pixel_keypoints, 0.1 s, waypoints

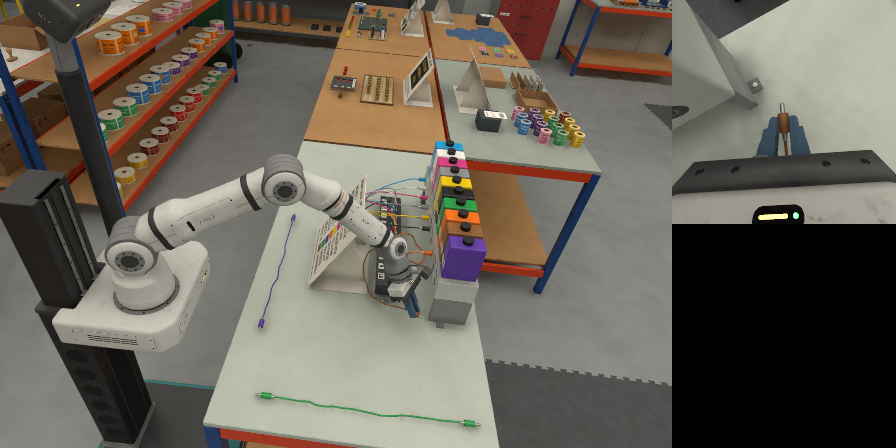R 229 255 1320, 35 86 37, -51 50 -69, 13. Base. Camera 1066, 7 -78 -62

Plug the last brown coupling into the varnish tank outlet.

R568549484580593491579601497 B499500500
